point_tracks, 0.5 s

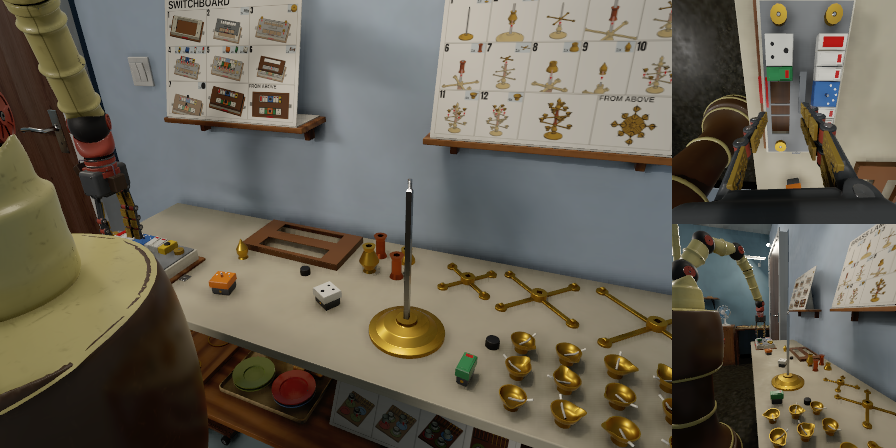R -522 30 1085, 4 89 45, 41 -42 81, 54. Base. Camera 593, -5 -89 -45
0: (108.2, 190.0, 1.032)
1: (109.1, 242.4, 1.055)
2: (133.4, 228.8, 1.115)
base: (0.000, 0.000, 0.000)

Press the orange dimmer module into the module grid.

0: (155.1, 195.3, 0.988)
1: (155.7, 250.4, 1.010)
2: (177.1, 234.9, 1.074)
